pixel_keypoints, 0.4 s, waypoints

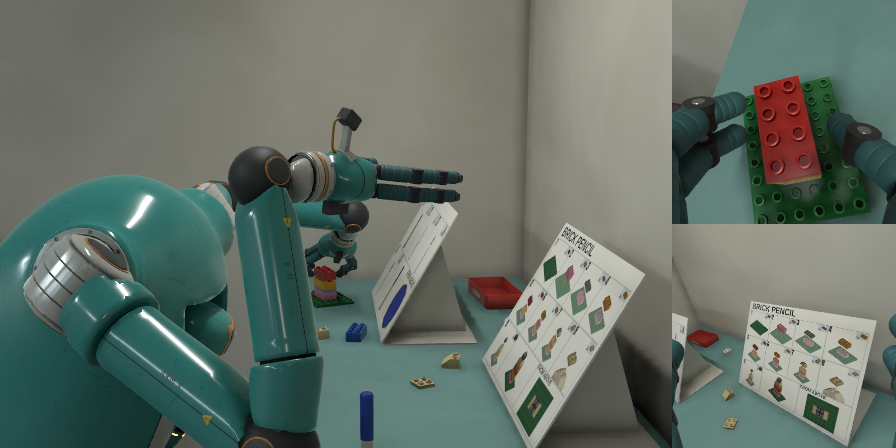R 92 -63 1156, 75 -5 66, 65 24 -72, 126, tips 0 -75 146, 12 74 147, -12 74 147. L -26 110 2141, -27 54 80, 96 16 21, 51, tips 0 37 146, 12 -31 147, -12 -32 146. Base. Camera 548, -1 -99 -17

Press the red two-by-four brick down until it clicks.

R500428500 L502525499504568500473560499t500502500i500494500m500494500 B500500500
